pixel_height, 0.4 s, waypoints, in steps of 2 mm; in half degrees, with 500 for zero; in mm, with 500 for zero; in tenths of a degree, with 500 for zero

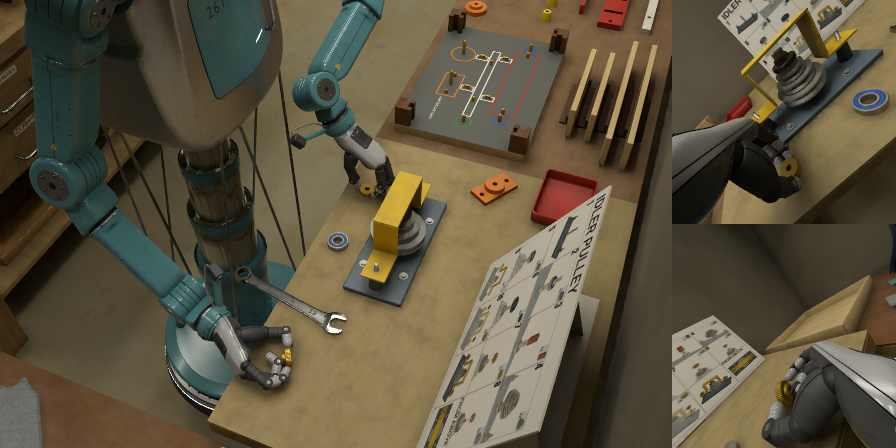R -111 1025 628, 98 19 -3, -3 0 -100, 22, tips 17 21 107, 17 73 108, 6 44 79. L 18 1024 1011, 0 100 0, -91 0 40, 21, tips 15 -29 124, 24 -67 125, 6 -65 125. Base. Camera 1899, -3 74 67, 100 4 0

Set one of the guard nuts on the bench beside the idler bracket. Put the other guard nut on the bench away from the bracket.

R292355441500500500503t500498500i500502500m499500500 L366187437500500500485t502481494i498514495m500505498 B500500500
